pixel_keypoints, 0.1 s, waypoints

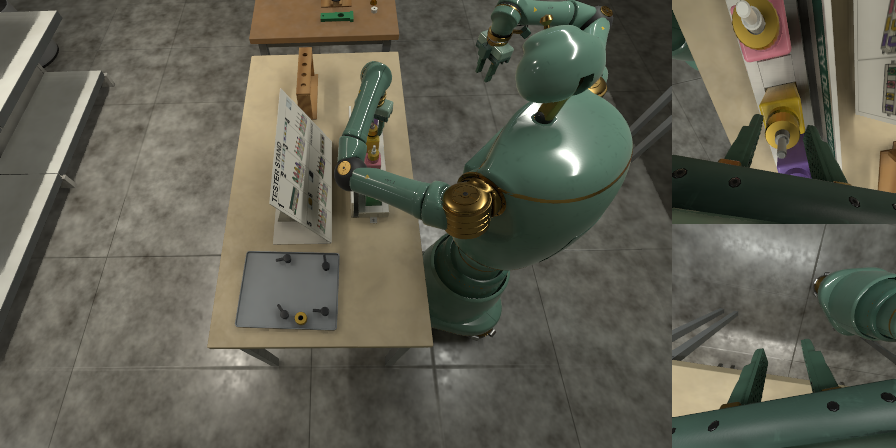R 489 -499 1188, 3 46 89, 40 81 -43, 40. L 119 -316 1189, 3 45 89, -91 -36 22, 47. Base. Camera 1071, -3 -45 -89

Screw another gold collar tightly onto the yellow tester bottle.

R659225500641266500651283500 L537316500525353499544360501 B501500500
